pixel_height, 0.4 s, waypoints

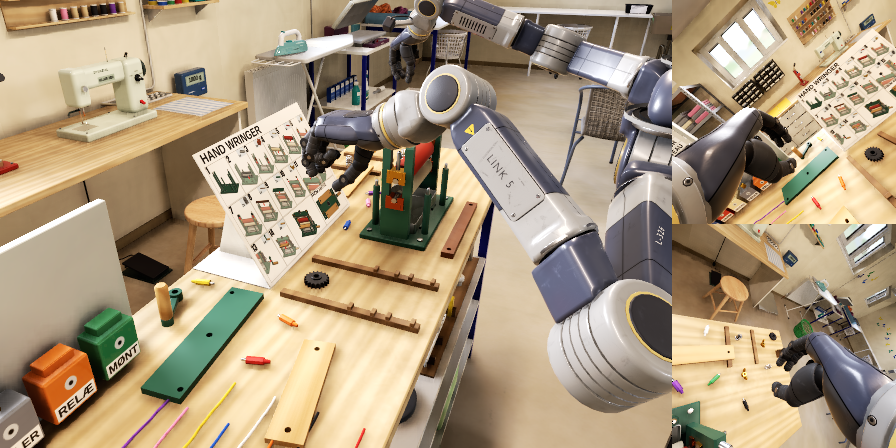R 179 289 1385, 13 98 14, -44 -7 89, 24, tips 15 27 124, 24 66 125, 6 67 125, -9 41 66, -22 39 60. L -12 286 698, -35 90 24, 74 43 -52, 24, tips 15 -27 124, 23 -66 125, 6 -67 125, -10 -40 66, -21 -39 60. Base. Camera 600, 0 47 88, 100 0 0

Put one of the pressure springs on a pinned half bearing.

R403075311500500500501t500500500i500500500m500501500r500500500l500500499 L326174313500500500501t500500500i500499500m500500500r500499499l500500500 B558403552
